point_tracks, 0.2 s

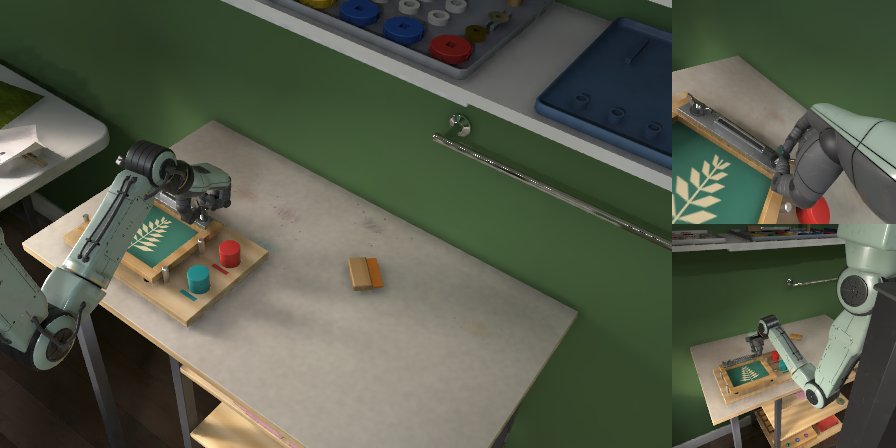R -275 -22 1558, -3 70 71, 60 -55 58, 4, tips 22 38 128, 24 69 130, 8 52 82, -13 49 73. Base. Camera 1148, 5 -72 -69
0: (197.6, 169.1, 1.473)
1: (199.3, 215.6, 1.551)
2: (207.2, 209.5, 1.565)
3: (0.022, 0.038, 0.128)
4: (0.024, 0.069, 0.130)
5: (0.008, 0.052, 0.082)
6: (-0.013, 0.049, 0.073)
base: (0.000, 0.000, 0.000)

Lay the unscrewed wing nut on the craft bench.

0: (197.5, 167.3, 1.469)
1: (199.5, 213.7, 1.548)
2: (206.7, 208.2, 1.560)
3: (0.022, 0.039, 0.128)
4: (0.024, 0.067, 0.129)
5: (0.008, 0.052, 0.083)
